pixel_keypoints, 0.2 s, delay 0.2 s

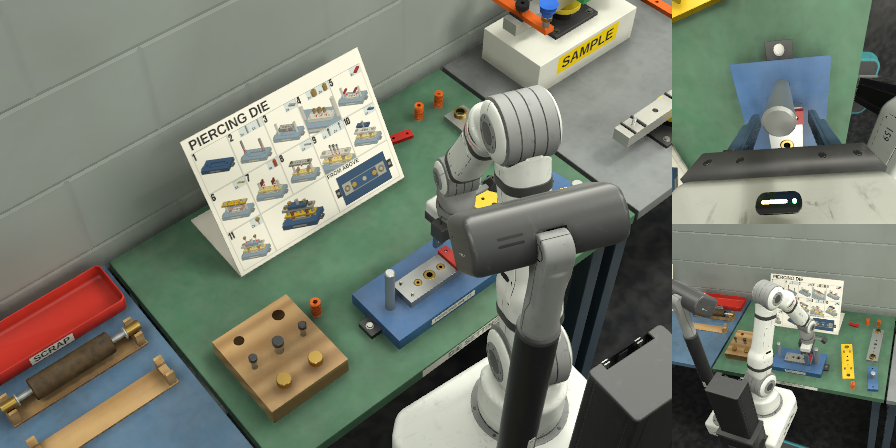R 223 56 1894, 5 64 76, 62 58 -53, 69. Base. Camera 1556, -5 -65 -76

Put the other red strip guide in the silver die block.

R617426473598473474632511474 B500500500
